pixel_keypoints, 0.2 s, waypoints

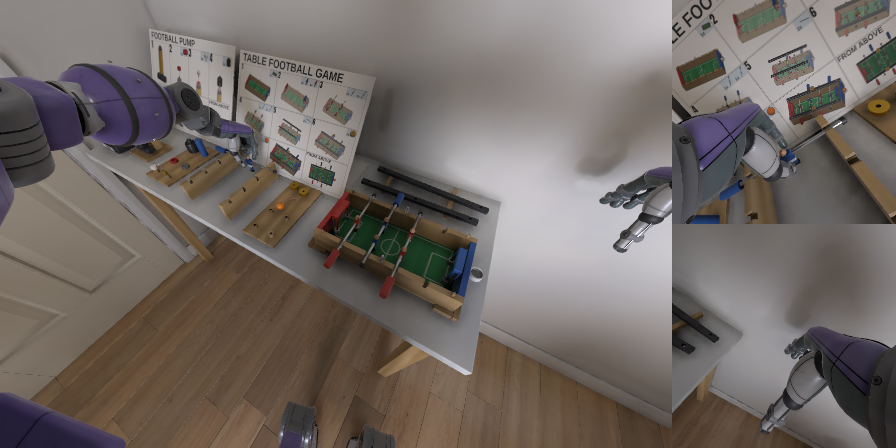R 490 -6 391, 0 62 78, 50 -68 54, 96, tips 15 -12 123, 21 106 124, 4 106 125, -13 107 122. L -260 -192 667, 0 62 79, -50 68 -53, 13, tips 15 -27 124, 15 -67 126, 7 -44 74, -10 -40 66. Base. Head 14 52. Camera 1237, 0 -62 -78

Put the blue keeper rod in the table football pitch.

R860408501784529501772463500t500500500i500500500m500500500r500500500 L397342499409405503414399494t500493500i500510500m500500500r500500499 B500500500
